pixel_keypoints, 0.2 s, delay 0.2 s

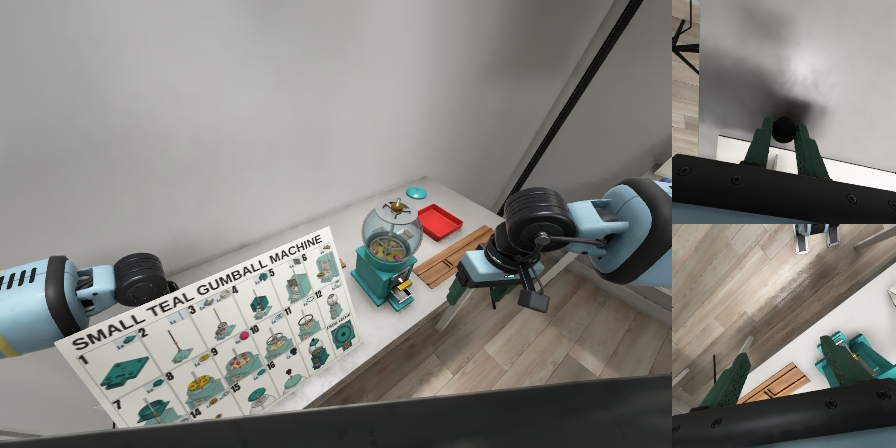R 282 147 456, 0 74 67, -100 6 -6, 84. L -347 251 535, -1 74 67, 83 -37 41, 26. Base. Camera 577, 0 -74 -67

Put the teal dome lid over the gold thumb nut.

R666551500 L315594415352632425335644432 B500500500
